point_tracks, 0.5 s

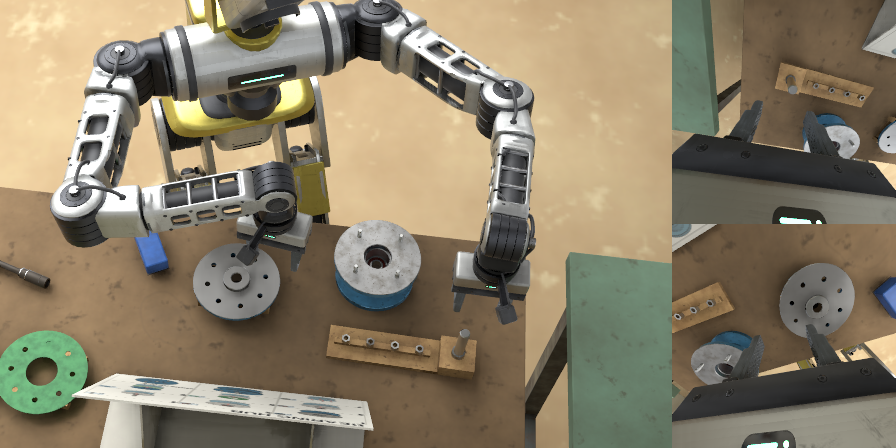R -101 56 1768, -5 53 85, -97 -23 9, 59. L 228 130 1702, -6 53 84, -99 -13 1, 58. Base. Camera 2466, 6 -53 -84
0: (273.6, 217.9, 1.666)
1: (296.7, 262.7, 1.764)
2: (250.3, 251.3, 1.771)
10: (492.6, 267.4, 1.600)
11: (454.1, 302.0, 1.702)
12: (503.0, 308.2, 1.701)
base: (0.000, 0.000, 0.000)

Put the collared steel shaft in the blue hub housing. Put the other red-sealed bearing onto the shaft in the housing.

0: (199.5, 232.2, 1.644)
1: (226.1, 278.7, 1.739)
2: (181.2, 262.9, 1.751)
10: (486.9, 277.6, 1.609)
11: (455.0, 312.2, 1.711)
12: (491.7, 316.8, 1.710)
